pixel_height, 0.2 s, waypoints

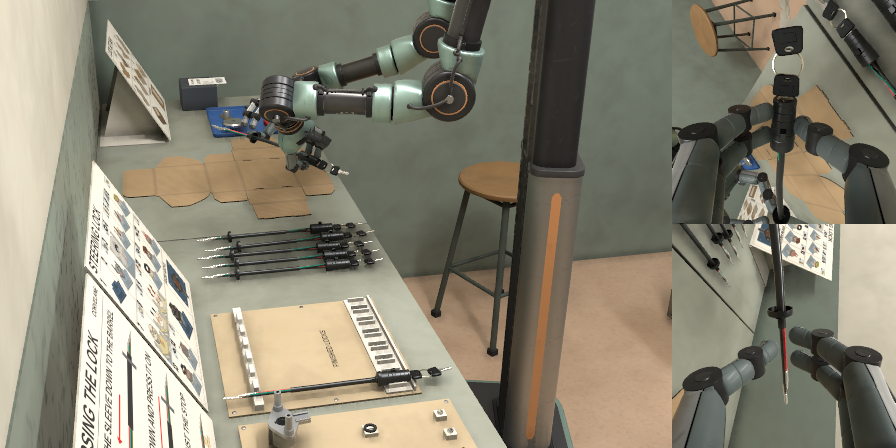R -185 614 1891, -53 21 -82, -7 -98 -20, 9, tips 0 -13 145, 12 12 146, -12 13 146. L -55 639 1769, 22 73 65, -51 65 -56, 15, tips 0 16 145, 12 -16 146, -12 -16 146. Base. Camera 804, 0 41 91, 100 -1 0

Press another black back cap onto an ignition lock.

R243130187500500500499t500500501i500500501m500500500 L308157166500500500485t500480491i500518492m500519492 B500500500
